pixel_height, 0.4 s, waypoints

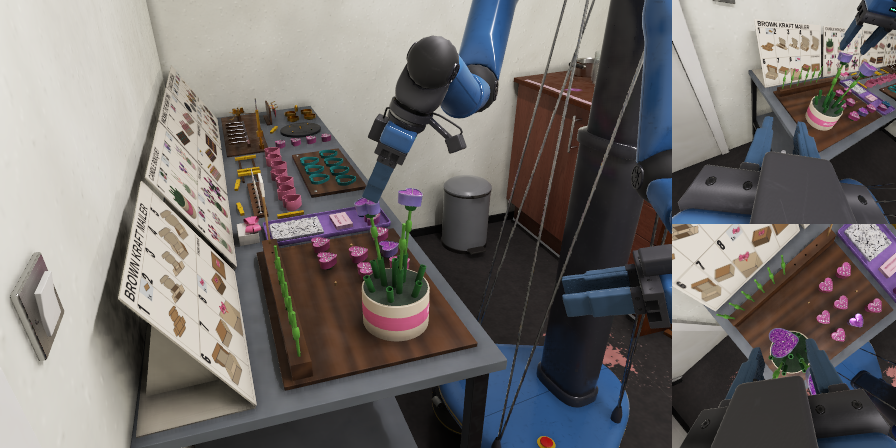R 47 362 794, -39 92 11, 28 1 96, 57. L 277 403 517, -88 34 33, 35 0 94, 30. Base. Camera 660, -3 48 88, 100 6 0

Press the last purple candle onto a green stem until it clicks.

R376182300499502501500 L574294257500501500500 B500500500
